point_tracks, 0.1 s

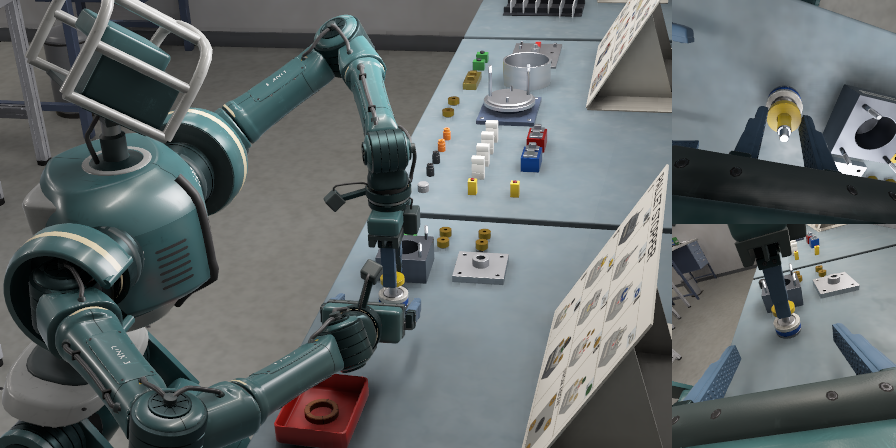R 63 120 1674, 24 -18 95, 97 4 -24, 105. L 89 76 1761, 7 89 46, 23 -46 86, 37. Base. Camera 943, -7 -89 -46
0: (359.0, 324.6, 1.560)
1: (336.3, 300.5, 1.689)
2: (418.3, 305.6, 1.659)
10: (388.1, 203.1, 1.706)
11: (394.9, 262.5, 1.785)
12: (388.2, 280.4, 1.736)
base: (0.000, 0.000, 0.000)

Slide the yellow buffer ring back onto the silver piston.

10: (388.3, 207.8, 1.709)
11: (394.6, 268.4, 1.784)
12: (389.0, 283.3, 1.744)
